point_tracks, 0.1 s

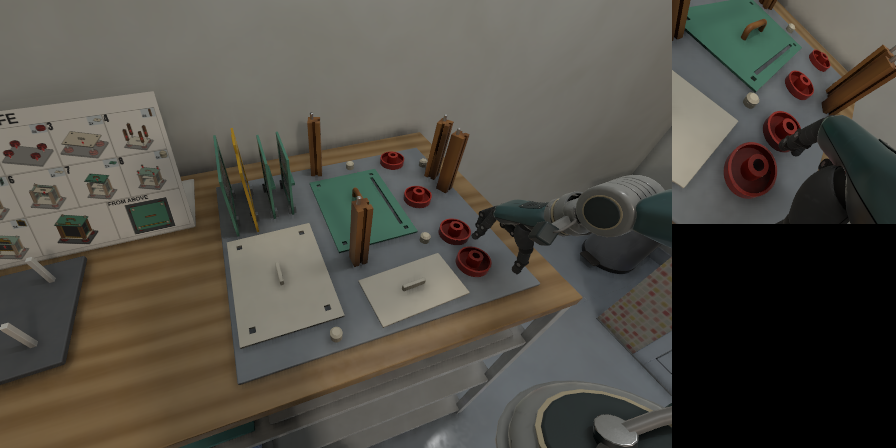R 313 48 620, 0 69 72, -43 -65 63, 83, tips 15 -3 124, 23 95 127, 6 96 125, -10 40 66, -21 39 60. Base. Head -28 46. Camera 553, 0 -69 -72
0: (522.5, 201.7, 0.533)
1: (517.3, 267.2, 0.587)
2: (477.5, 229.9, 0.652)
3: (0.015, -0.003, 0.124)
4: (0.023, 0.095, 0.127)
5: (0.006, 0.096, 0.125)
6: (-0.010, 0.040, 0.066)
7: (-0.021, 0.039, 0.060)
base: (0.000, 0.000, 0.000)
head: (-0.489, 0.803)

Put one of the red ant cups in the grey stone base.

0: (517.4, 202.1, 0.536)
1: (515.8, 265.8, 0.592)
2: (471.2, 231.3, 0.653)
4: (0.024, 0.099, 0.125)
5: (0.007, 0.097, 0.125)
6: (-0.010, 0.041, 0.066)
7: (-0.021, 0.039, 0.059)
